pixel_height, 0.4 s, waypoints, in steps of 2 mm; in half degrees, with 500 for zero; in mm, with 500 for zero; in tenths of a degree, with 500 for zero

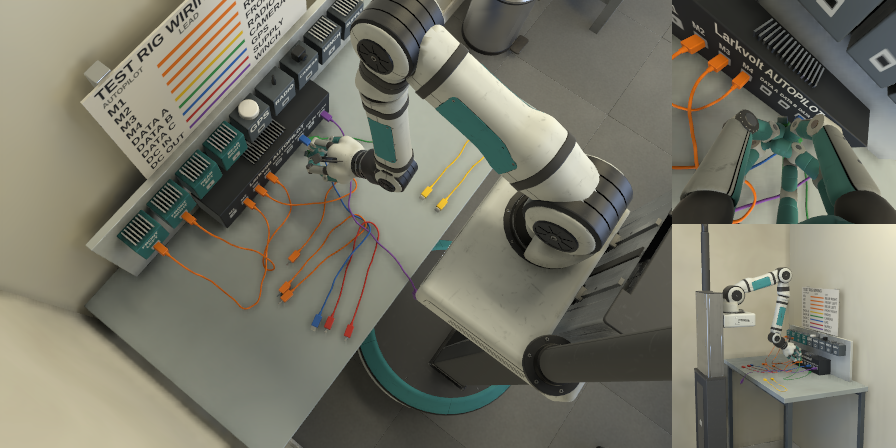R -29 1179 521, -67 62 41, 67 26 70, 4, tips 0 -10 140, 7 0 138, -7 -3 129, 3 12 139, -12 -7 143. Base. Camera 2126, 2 96 29, 100 -2 0

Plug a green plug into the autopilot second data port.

R303157452504513503496t500511493i484503488m503498502r503480486l523512480 B500499500
